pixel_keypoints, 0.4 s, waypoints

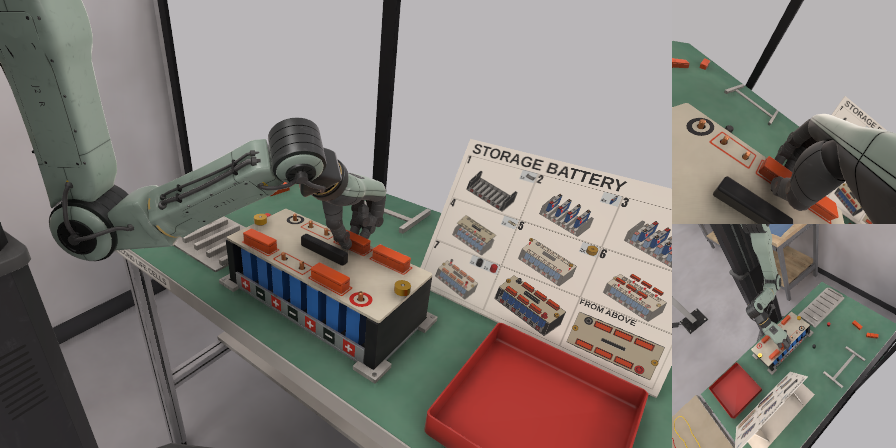R 31 22 826, 8 81 59, 65 -49 58, 16, tips 20 39 148, 31 74 150, 8 74 149, -13 52 68. Base. Camera 1414, 2 -87 -49

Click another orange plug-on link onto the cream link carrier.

R513429499512520504520510495t500500501i500499500m499500500r500497511 B500500500
